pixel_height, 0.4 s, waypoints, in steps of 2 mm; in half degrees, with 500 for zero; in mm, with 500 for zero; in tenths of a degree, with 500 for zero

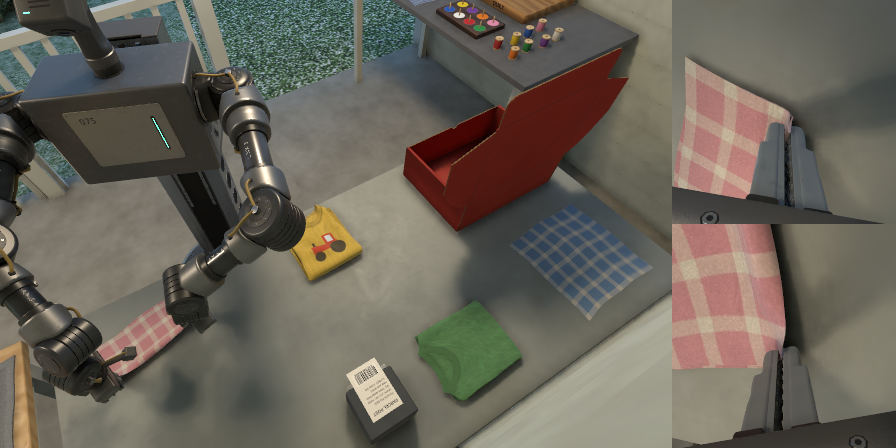R -586 970 239, -16 97 16, 69 22 -69, 2. L -415 971 404, -29 91 28, 65 40 -65, 3. Base. Camera 1777, -4 82 58, 100 5 0

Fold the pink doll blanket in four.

R114379403500500500499 L198314402501500501497 B500500500
